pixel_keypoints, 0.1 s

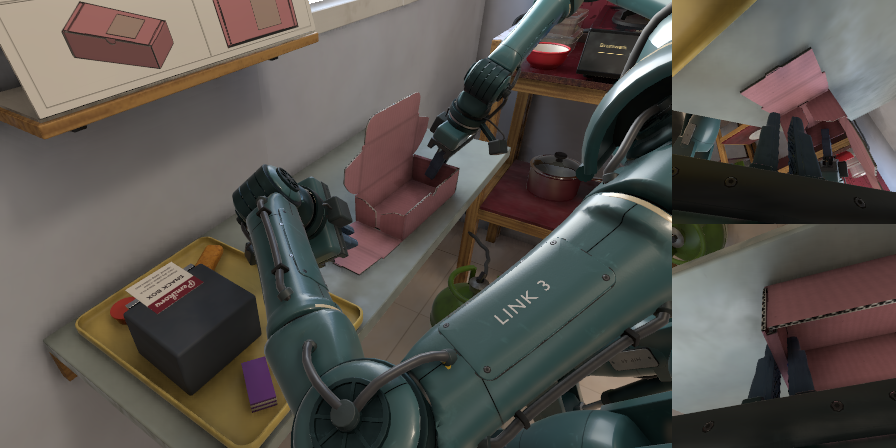R 199 -109 910, -27 63 72, -62 46 -64, 9. L 17 20 689, 46 24 86, -26 -88 39, 10. Base. Camera 475, -2 -82 -58

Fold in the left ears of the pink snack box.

R624349500598416498594422502 L467493485505515485508539488
